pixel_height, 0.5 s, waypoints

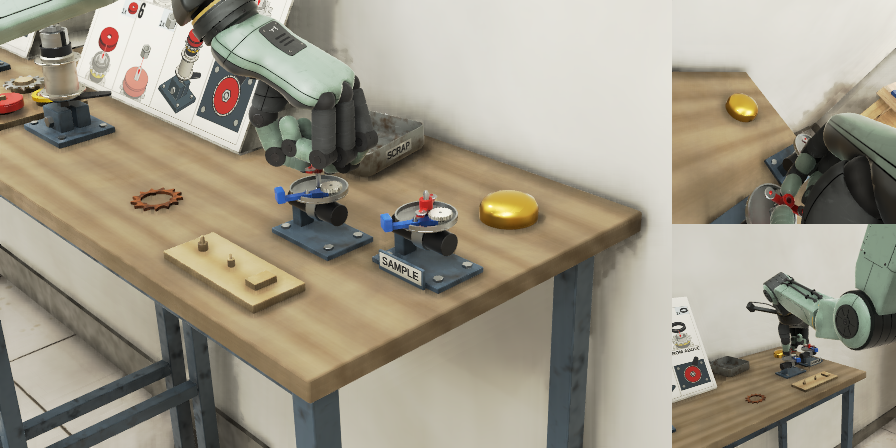R -39 415 971, 3 100 -1, 91 -3 -42, 1, tips 23 41 129, 24 70 131, 8 52 88, -13 49 78. Camera 484, -2 43 90, 100 5 0

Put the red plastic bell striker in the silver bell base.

R316183060500496500499t500500500i500499500m500500499r500499500
